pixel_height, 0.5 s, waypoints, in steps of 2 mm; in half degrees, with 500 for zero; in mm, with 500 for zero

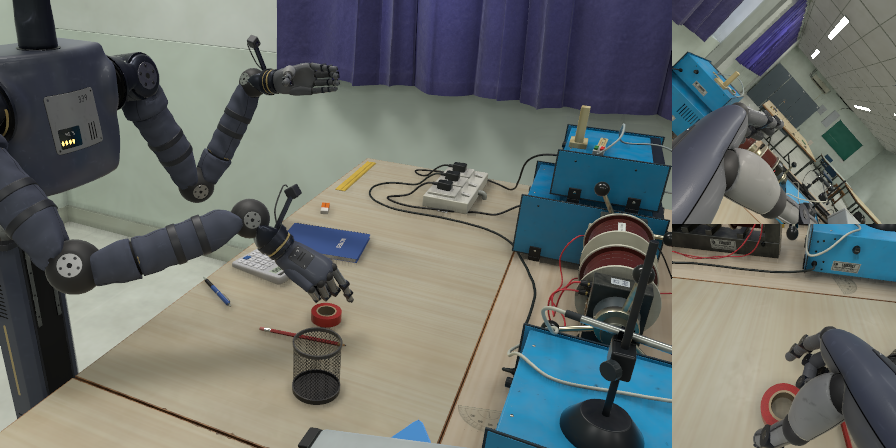R 10 612 1046, 30 86 41, 80 0 -60, 57, tips 15 -2 125, 15 96 125, 6 44 74, -10 40 66, -21 39 60. L -50 263 1407, 28 -7 -96, -94 20 -29, 96, tips 15 12 123, 21 -106 124, 4 -106 125, -13 -107 122, -28 -104 102. Camera 1539, 2 41 91, 100 -4 0

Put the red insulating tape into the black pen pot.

R326309440500500499499t500500500i500500500m500500500l500500500 L309076638500500500500
